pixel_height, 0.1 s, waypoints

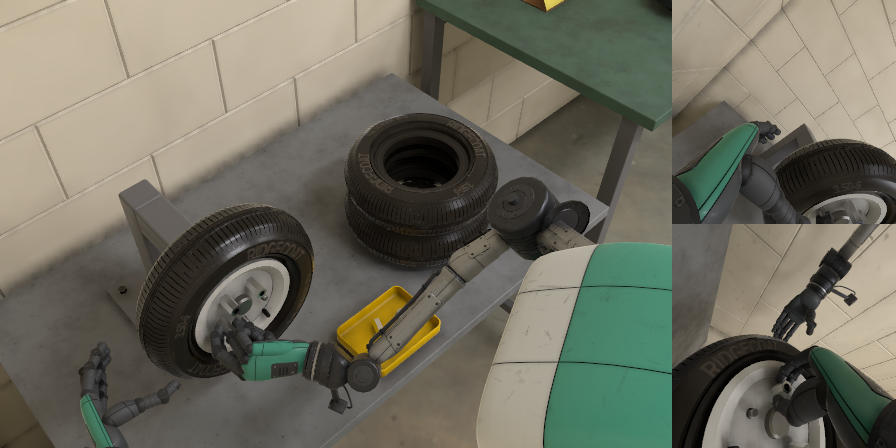R -200 952 649, -65 0 76, -75 -15 -64, 16, tips 15 33 123, 24 63 125, 6 64 124, -10 42 60, -21 40 56. L -328 933 576, 48 1 88, 88 -1 -48, 96, tips 15 21 118, 21 -115 119, 4 -115 120, -13 -116 117, -28 -113 96. Base. Camera 1208, -3 74 67, 100 4 0

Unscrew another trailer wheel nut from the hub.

R229330255479500523517t501490502i499508501m501508501r500500502l500500501 L137365275500501501500t500499500i500500500m500501500r500500500l500501500 B500500500
